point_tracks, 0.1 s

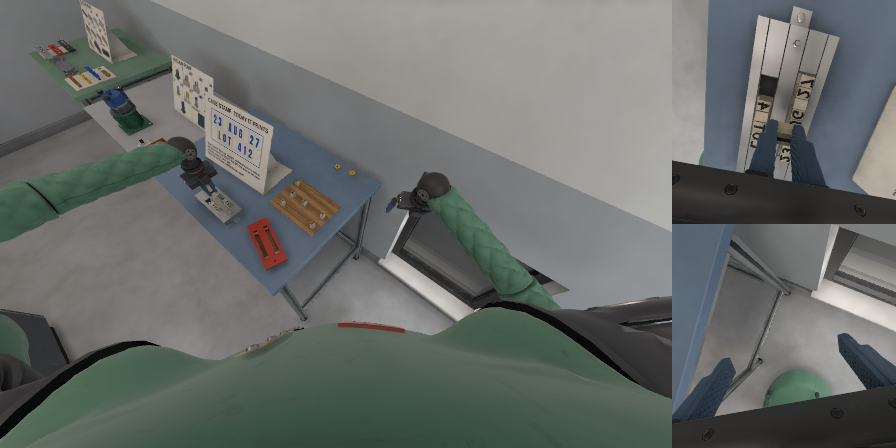R 255 -47 841, -11 27 96, 99 14 7, 110. L -512 -135 921, 0 52 85, 65 -65 40, 15. Base. Camera 799, 0 -52 -85
0: (417.7, 198.4, 0.727)
1: (386.1, 208.0, 0.837)
2: (419.5, 212.9, 0.846)
10: (194.9, 169.0, 0.819)
11: (214.2, 187.7, 0.928)
12: (206.7, 192.8, 0.914)
base: (0.000, 0.000, 0.000)

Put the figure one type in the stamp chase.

0: (417.6, 198.4, 0.727)
1: (386.0, 208.1, 0.837)
2: (419.4, 213.0, 0.846)
10: (187.3, 172.9, 0.833)
11: (206.5, 191.4, 0.941)
12: (200.3, 195.6, 0.929)
